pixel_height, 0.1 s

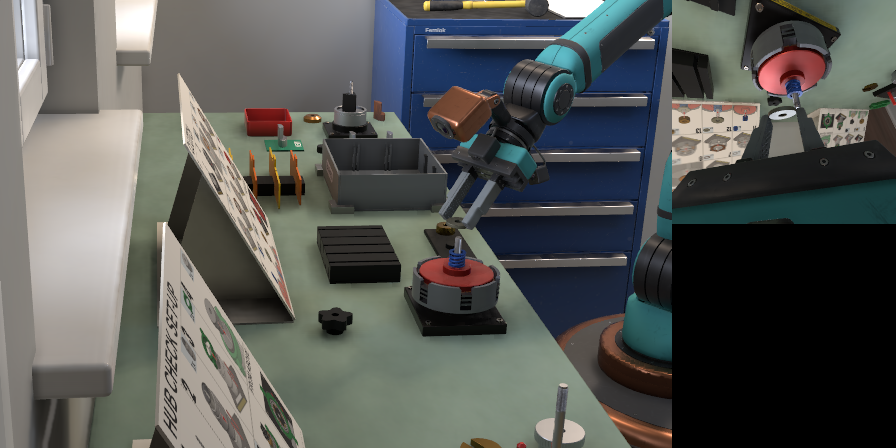R 192 533 1509, -53 71 -47, 67 1 -74, 34. Base. Camera 676, 1 34 94, 100 -3 0

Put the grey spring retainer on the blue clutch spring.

R458222141499495500490 B500500500
